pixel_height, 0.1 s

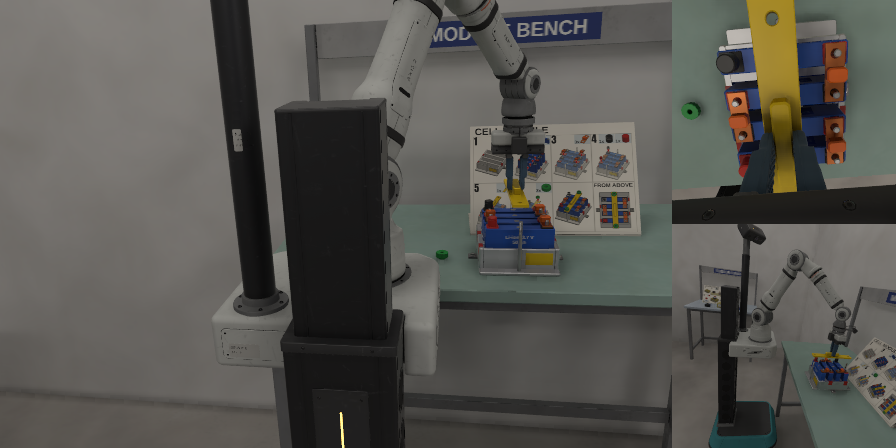R 391 351 1302, 0 100 0, 98 0 -19, 15. Base. Camera 532, -2 31 95, 100 6 0

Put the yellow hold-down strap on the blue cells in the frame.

R516192161501500499485 B500500500
